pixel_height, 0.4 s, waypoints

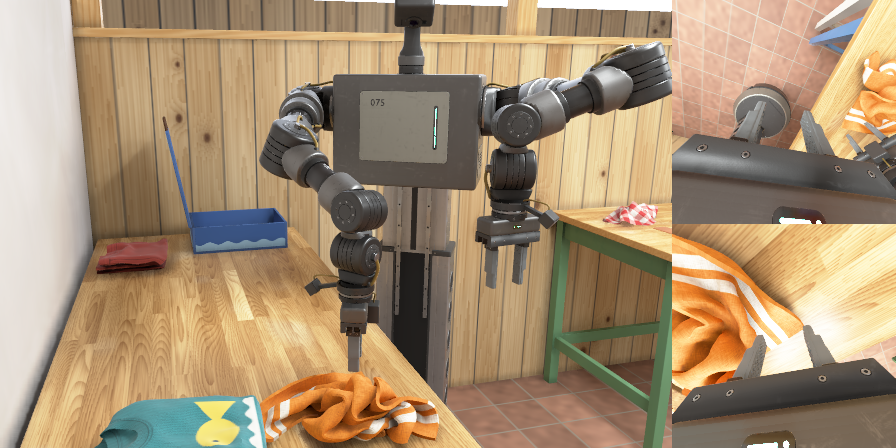R 37 530 1092, 0 100 0, 11 0 99, 52. L 316 378 1108, 0 100 0, -92 0 -39, 50. Base. Camera 590, 0 24 97, 100 0 0

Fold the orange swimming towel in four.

R354377018500526500495 L504278212 B500500500
